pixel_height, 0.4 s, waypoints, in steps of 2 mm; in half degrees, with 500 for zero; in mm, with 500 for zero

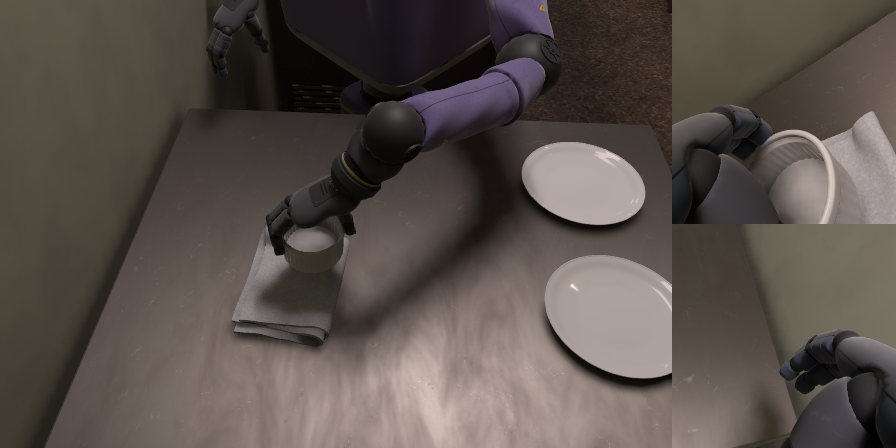R -191 577 921, 1 100 -1, -76 0 -65, 83, tips 17 -11 104, 26 92 107, 7 92 107. L -46 591 496, -1 100 1, 97 1 23, 83, tips 17 10 104, 26 -91 105, 7 -91 105. Camera 1596, -2 75 66, 100 3 0

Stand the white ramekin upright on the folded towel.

R241056509500500500500t500500500i500500500m500500500 L285261488499485500488t496478502i500534499m501521502
